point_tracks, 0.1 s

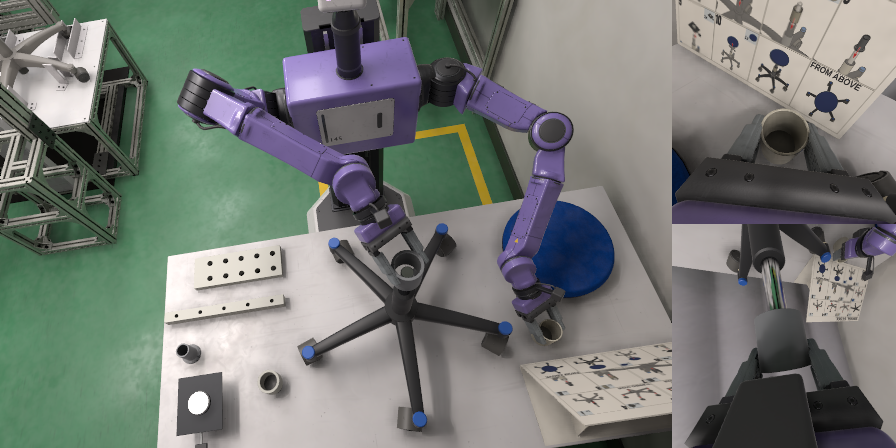R 143 87 832, 54 82 17, 80 -56 20, 63. L 562 283 1100, 49 85 17, -84 52 -17, 56. Base. Camera 1211, -9 -45 -89
0: (375.2, 217.0, 0.811)
1: (390.5, 279.2, 0.824)
2: (422.5, 254.8, 0.840)
10: (529.5, 293.0, 1.080)
11: (537.6, 338.8, 1.094)
12: (559.1, 322.6, 1.107)
base: (0.000, 0.000, 0.000)

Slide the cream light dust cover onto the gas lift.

0: (375.5, 224.7, 0.840)
1: (392.1, 283.1, 0.854)
2: (419.3, 262.3, 0.869)
10: (529.3, 293.2, 1.081)
11: (538.9, 337.8, 1.096)
12: (557.6, 323.8, 1.107)
